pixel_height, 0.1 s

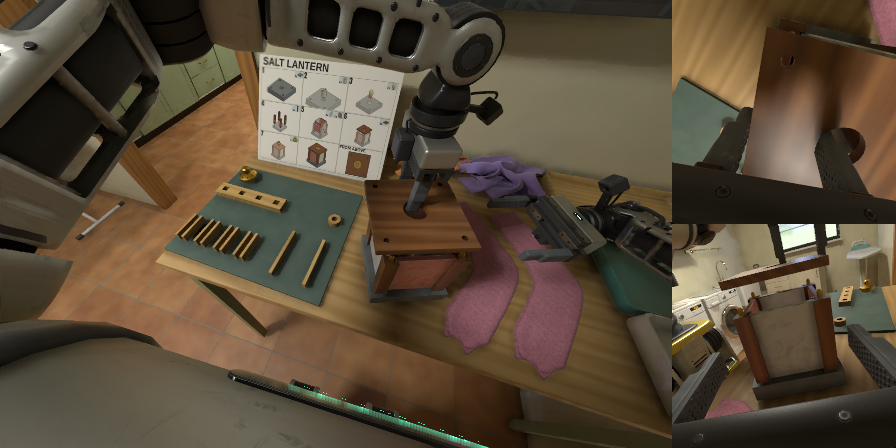R 326 331 253, -100 1 -4, -4 0 100, 110. L 130 278 290, 0 100 0, 3 0 -100, 54. Base. Head 14 52. Camera 473, 0 79 62, 100 0 0

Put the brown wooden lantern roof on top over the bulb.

R510226142 L414193190500498500490 B500500500
